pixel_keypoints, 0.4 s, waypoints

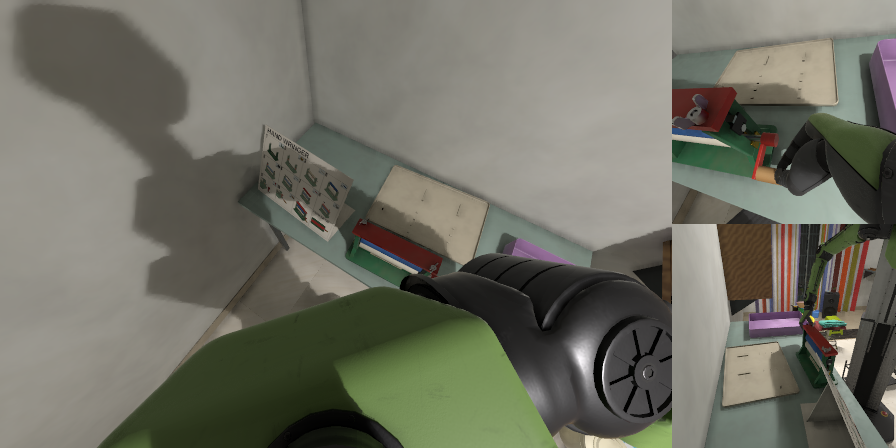R 351 233 729, -71 28 65, 47 -50 73, 0, tips 16 41 122, 17 52 124, 7 43 72, -10 41 64. Base. Camera 870, 0 -44 -90

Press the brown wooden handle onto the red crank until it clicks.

R646602506604614495605598519t499478502i498522502m500500502r500500502 B500500501
